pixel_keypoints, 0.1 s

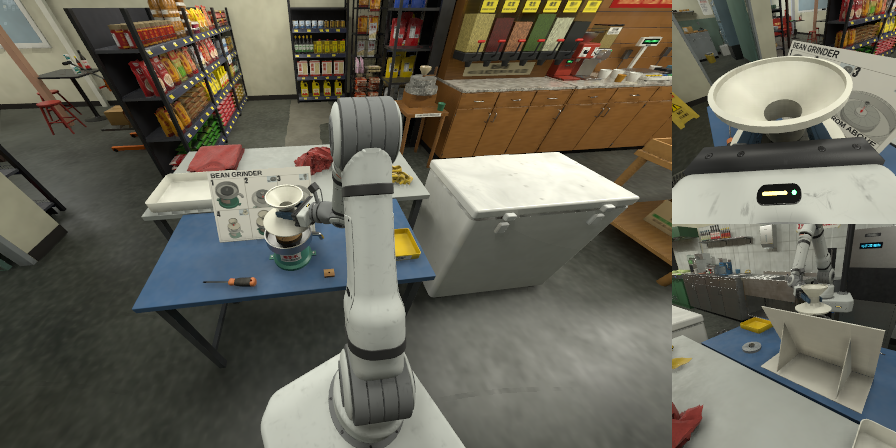R -177 -51 802, -88 -10 47, 42 -62 66, 53. Camera 1558, 0 -73 -68

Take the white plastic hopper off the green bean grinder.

R483474486450476501461462490
